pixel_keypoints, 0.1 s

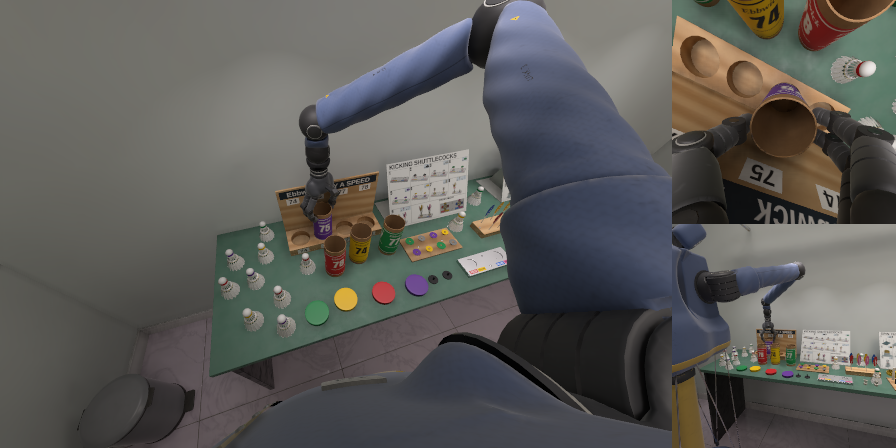R -57 -54 895, 0 66 75, -76 49 -43, 71, tips 0 -49 177, 15 45 178, -15 45 178. Base. Camera 814, 0 -66 -75

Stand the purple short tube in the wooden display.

R483445504493474500478486507t500511499i500492499m500492499
